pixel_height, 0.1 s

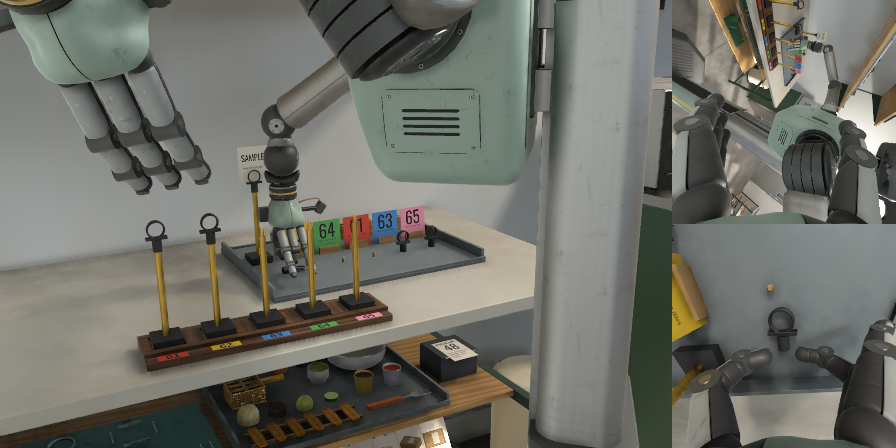R -125 491 1469, 0 100 0, 43 0 -90, 23, tips 0 -22 129, 23 97 134, 0 20 131, -23 99 132. L -132 32 532, 18 47 86, -9 -87 49, 126, tips 0 76 145, 23 -74 147, 0 -74 147, -23 -74 147. Base. Camera 527, -1 27 96, 100 3 0

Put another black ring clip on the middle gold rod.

R285264028500500500499t500500500i500503498m500500500r500504496 Li500500500m500500500r500500500 B500500500
